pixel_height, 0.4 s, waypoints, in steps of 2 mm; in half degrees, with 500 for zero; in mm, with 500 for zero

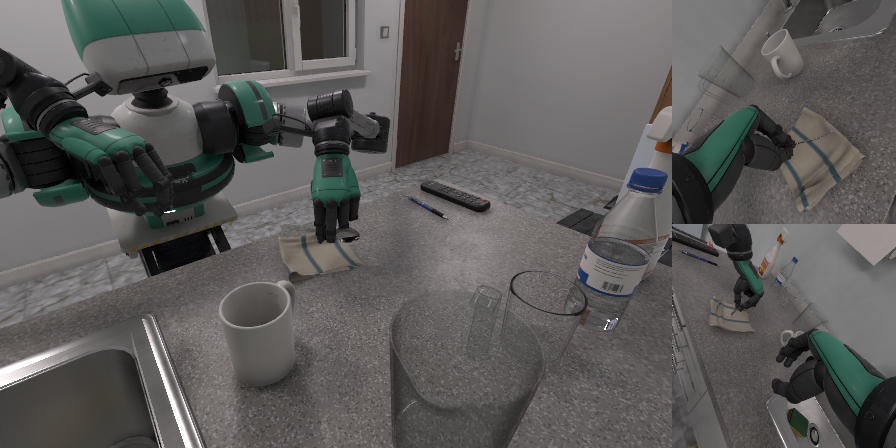R -269 223 466, 19 98 -6, 94 -20 -28, 26, tips 15 26 124, 24 67 126, 6 67 125, -10 41 66, -21 39 59. L -25 325 545, -1 100 1, -5 -1 100, 0, tips 15 -39 124, 24 -48 125, 6 -48 125, -10 -41 60, -21 -40 55. Camera 1282, -1 49 87, 100 2 0

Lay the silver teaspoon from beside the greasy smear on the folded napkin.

R149204530500500500499t500500500r500500499l500500500 L326247466499500499500t500496499i500501500m500501499r500500499l500500499
